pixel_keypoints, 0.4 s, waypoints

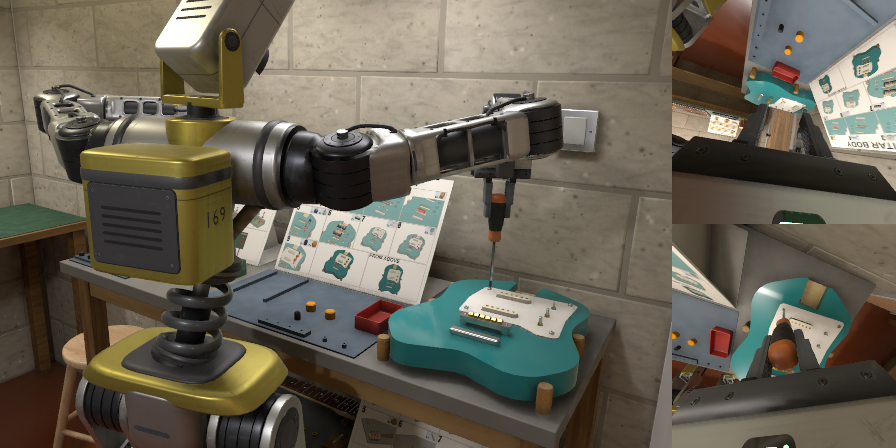R 334 -26 1191, -1 97 26, 100 2 -3, 29. L -140 -74 1194, 66 75 -6, 35 -24 91, 46. Base. Camera 503, 1 -97 -26

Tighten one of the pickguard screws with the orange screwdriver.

R662394501655482494660479507 L395382500 B500500500
